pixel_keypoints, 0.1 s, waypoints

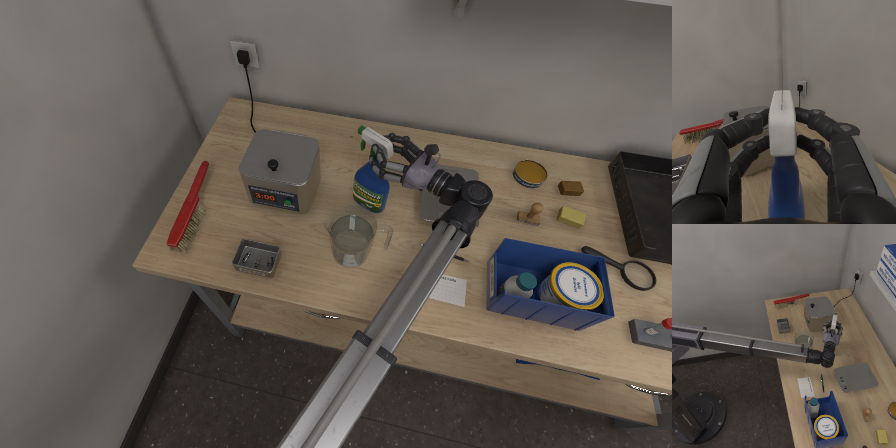R 107 -181 877, -78 -54 33, 63 -66 41, 17, tips 18 -17 145, 18 15 146, -18 20 146, -18 -21 146. Camera 897, 1 -52 -85

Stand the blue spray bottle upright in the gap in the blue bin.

R588411468541377472547369465t500531482i500453465m500451467r500551466
